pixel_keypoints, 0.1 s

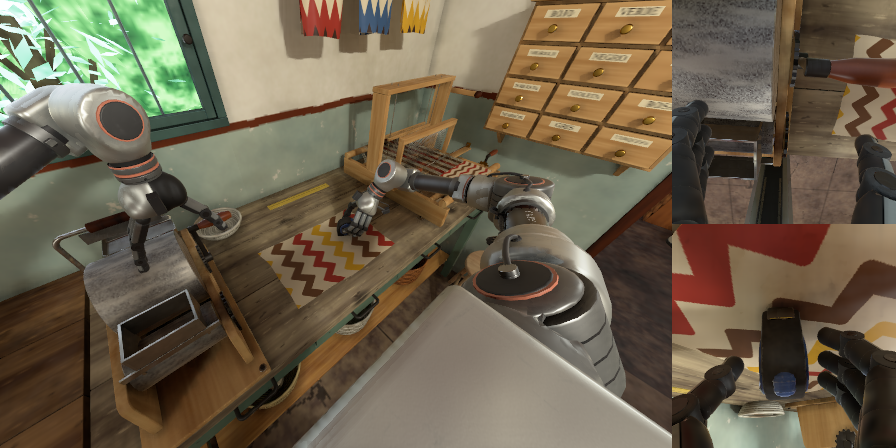R 46 1 819, -55 69 47, 19 65 -74, 67, tips 0 -46 145, 23 38 147, 0 39 147, -23 39 147. L -310 32 455, 0 75 66, 77 -42 48, 126, tips 0 76 145, 23 -74 147, 0 -74 147, -23 -74 147. Base. Head -40 42. Camera 1468, 0 -75 -66

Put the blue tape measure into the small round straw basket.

R532463500509489495514509505t500502500i500498500m500498500r500498500 L316447500
